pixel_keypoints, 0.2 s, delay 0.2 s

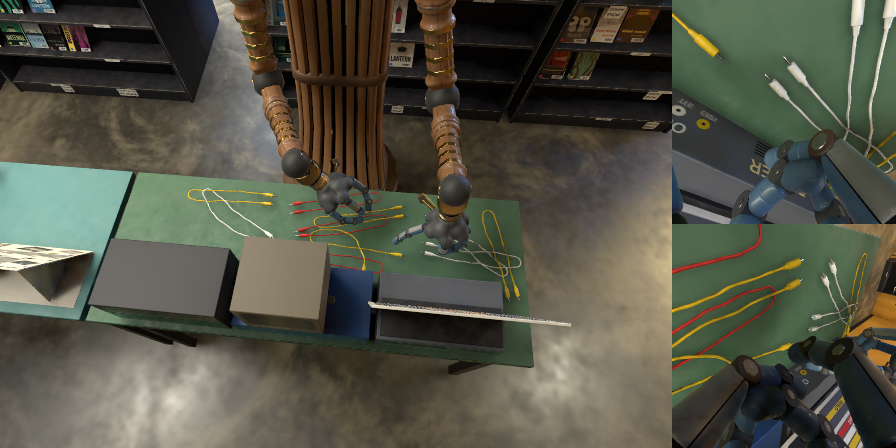R 86 -36 1274, 70 47 54, 40 37 -84, 0, tips 0 17 152, 19 0 179, 0 -24 111, -20 0 179. L 326 76 1244, 10 57 82, 19 -82 54, 0, tips 0 -14 159, 141 0 161, 0 24 113, -20 0 179. Base. Camera 2061, -3 -41 -91

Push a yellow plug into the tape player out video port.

R492440518521468504522471503t500502499i500500500m500498502r500500500 L597495503592519507592527508t500496497i500500500m500502501r500500500 B500500500
